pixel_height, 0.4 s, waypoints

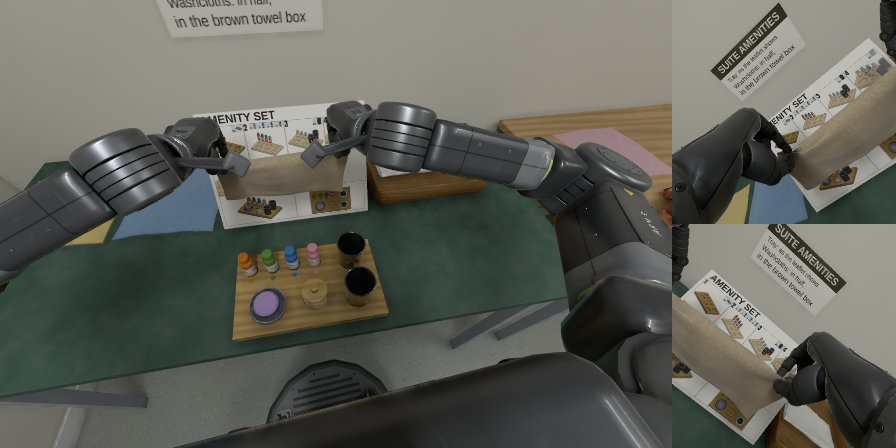R 1 315 426, -14 91 40, -32 -42 85, 0, tips 15 37 124, 17 55 124, 6 45 63, -10 43 56, -22 42 51. L -210 315 382, -2 91 42, 5 42 -90, 0, tips 14 -34 124, 17 -53 124, 7 -45 63, -11 -43 56, -22 -42 51. Base. Head -12 52. Camera 596, 0 80 60, 100 0 0

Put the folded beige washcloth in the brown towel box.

R335147281t502514495i502488495m500500501r500500500l501499501 L224161280500500500501t502485495i502512495m500500500r500500500l501501500 B517384482
